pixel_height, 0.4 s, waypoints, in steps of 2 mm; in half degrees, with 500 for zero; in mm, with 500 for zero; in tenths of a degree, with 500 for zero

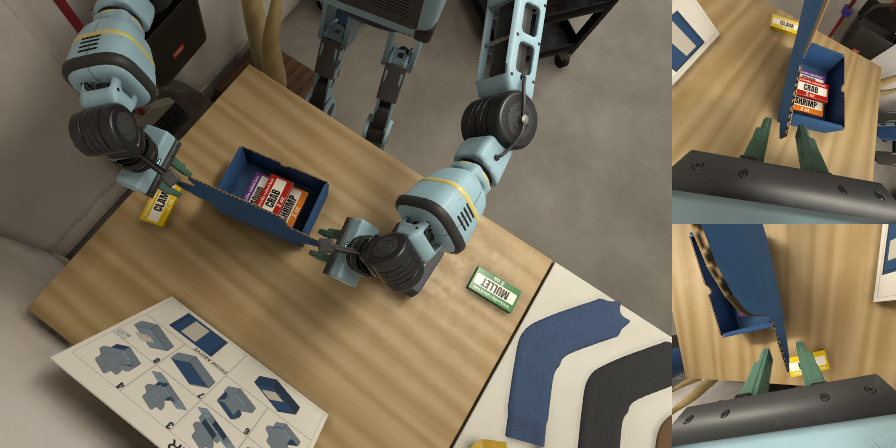R -270 789 312, 23 97 0, -39 10 -91, 34. L 6 815 197, -56 76 32, 39 -9 91, 35. Base. Camera 1766, 4 96 28, 100 -4 0

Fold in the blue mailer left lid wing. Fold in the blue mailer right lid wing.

R178181488500500500493 L320243475500500500493
